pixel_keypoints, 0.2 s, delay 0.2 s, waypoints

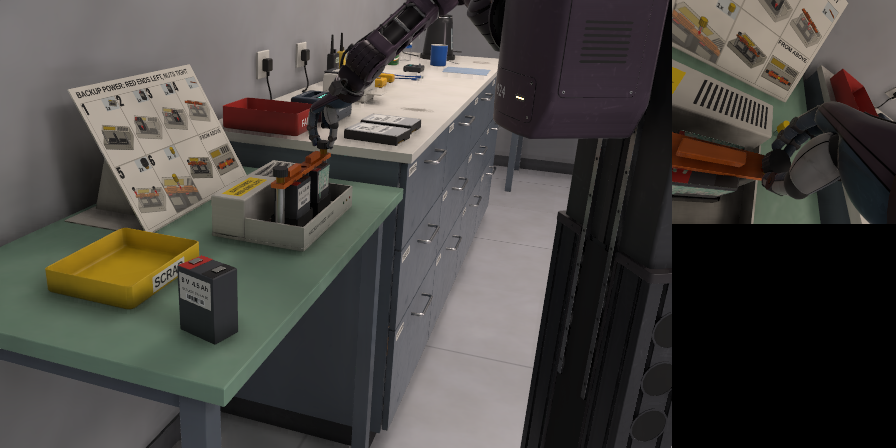R -27 -174 1410, -4 94 35, -73 -27 63, 24, tips 13 20 105, 20 55 106, 5 56 106, -8 34 55, -18 33 50. Base. Camera 484, 4 -93 -35

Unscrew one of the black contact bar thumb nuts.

R488290500493377509481376491t503528490i498488496m500488494r500500497l500500498 B500500500
